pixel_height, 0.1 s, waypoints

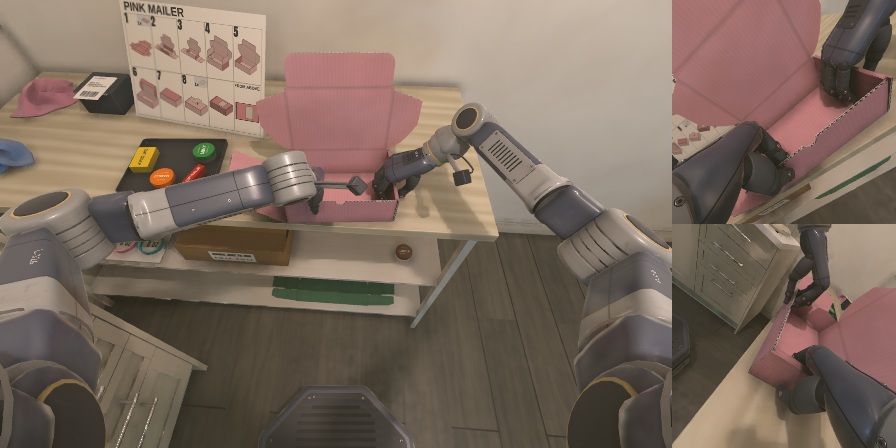R 142 575 474, -3 100 0, -100 -3 6, 9, tips 15 48 121, 21 72 125, 4 74 124, -13 75 121, -28 76 109. L -46 539 421, 0 100 0, -7 0 -100, 0, tips 15 -37 124, 21 -49 125, 5 -48 125, -12 -47 121, -27 -49 109. Base. Head 0 55. Camera 596, 0 82 57, 100 0 0

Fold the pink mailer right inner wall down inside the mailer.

R395196022500500500491t504521489i500489497m500496499r500497499l500499500 L315206053499501500500t503466483i497519490m501508496r500503498l500500500 B500500500
